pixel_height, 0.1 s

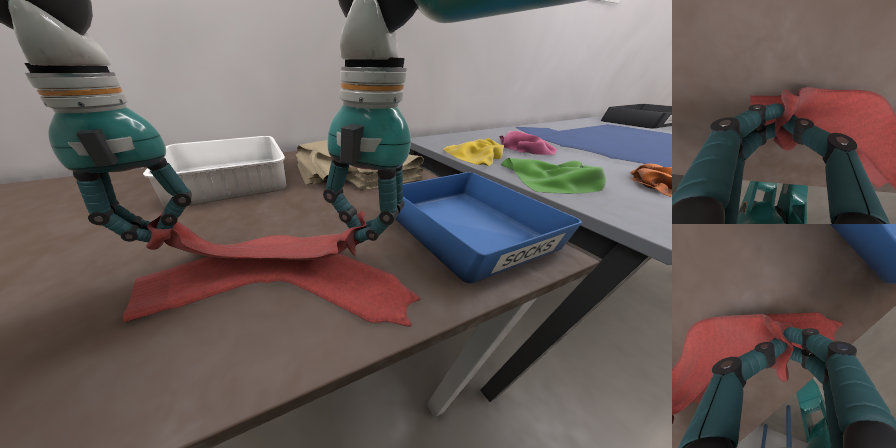R 31 176 246, -2 100 0, 86 1 -50, 0, tips 0 -6 143, 12 8 145, -12 8 145. L -242 180 247, -1 100 0, 90 1 43, 0, tips 0 6 142, 12 -8 145, -12 -8 144. Base. Head 8 35. Camera 258, 0 57 82, 100 0 0

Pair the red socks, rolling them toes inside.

R359230078500499500500t500516492i500486494m500487494 L158232074500500500500t500485492i500513494m500513494
